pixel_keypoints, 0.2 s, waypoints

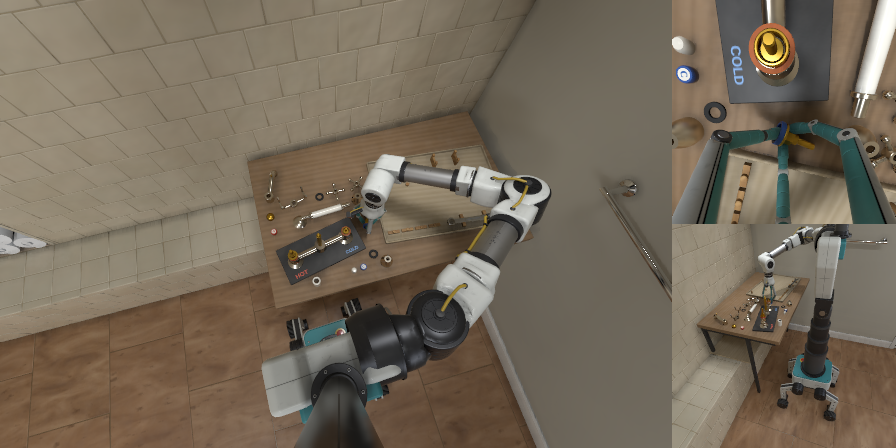R 118 0 1155, 0 36 93, 9 -93 36, 11, tips 0 -7 197, 14 6 199, -12 5 199. Base. Camera 1865, 0 -36 -93

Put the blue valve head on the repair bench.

R534481505530503506531496503t500503499i479495492m522494492 B500500500
